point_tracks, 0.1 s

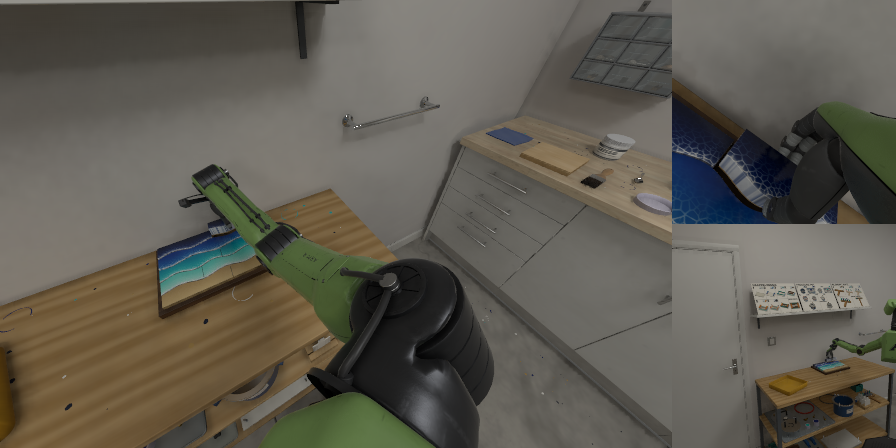R -377 -13 772, 8 76 65, -54 -51 67, 43, tips 15 18 124, 23 76 125, 6 75 125, -10 43 56. Base. Head -57 46. Camera 1462, 0 -70 -72
0: (210.2, 189.6, 0.694)
1: (227.7, 224.0, 0.751)
2: (223.8, 214.9, 0.793)
3: (0.015, 0.018, 0.124)
4: (0.023, 0.076, 0.125)
5: (0.006, 0.075, 0.125)
6: (-0.010, 0.043, 0.056)
base: (0.000, 0.000, 0.000)
head: (-1.000, 0.801)

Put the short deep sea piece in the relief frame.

0: (210.4, 190.3, 0.694)
1: (227.3, 223.5, 0.756)
2: (224.3, 216.4, 0.789)
3: (0.018, 0.057, 0.110)
4: (0.022, 0.055, 0.120)
5: (0.005, 0.054, 0.117)
6: (-0.010, 0.044, 0.056)
